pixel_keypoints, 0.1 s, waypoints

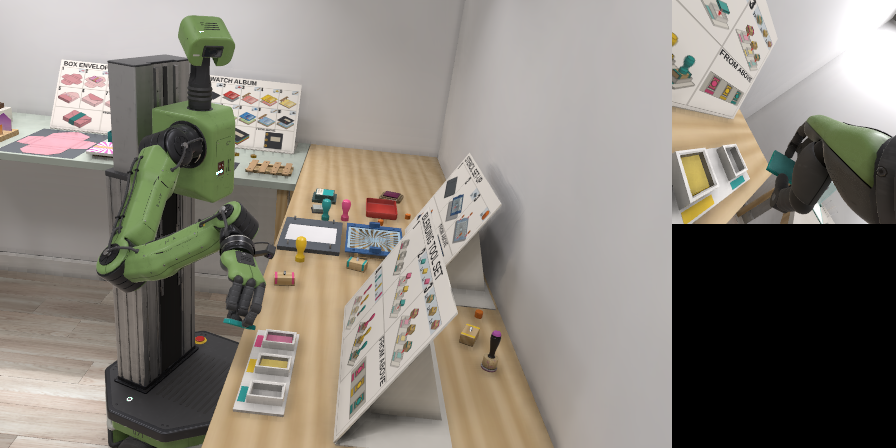R -168 180 992, -19 96 -21, 49 -9 -87, 15, tips 17 26 107, 17 66 108, 6 45 65, -10 42 57. Base. Camera 675, 10 -92 -39

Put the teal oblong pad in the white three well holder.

R426540512411635528413639540t501502499i501496498m500500500r500500500 B500500500
